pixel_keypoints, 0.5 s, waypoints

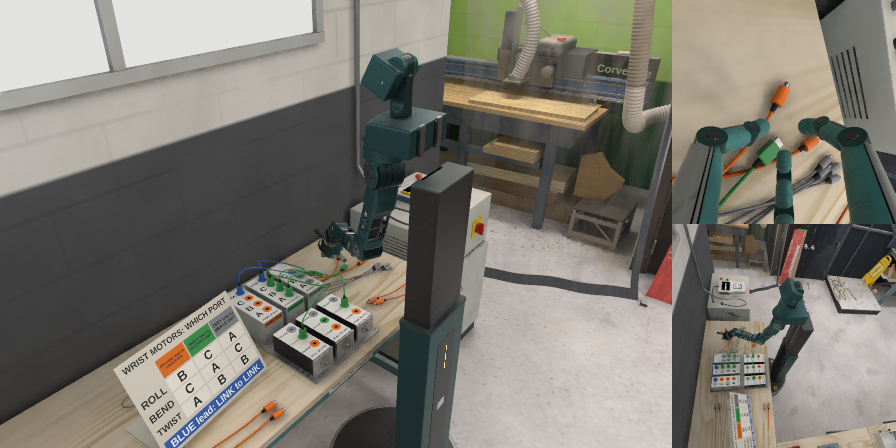R 12 132 2230, 29 38 88, 94 -28 -19, 39, tips 0 -28 152, 24 14 152, -24 14 153. Base. Camera 1252, -2 -88 -48

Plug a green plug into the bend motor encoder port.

R492542483498556485513551477t500500500i500500500m500500500 B500500500
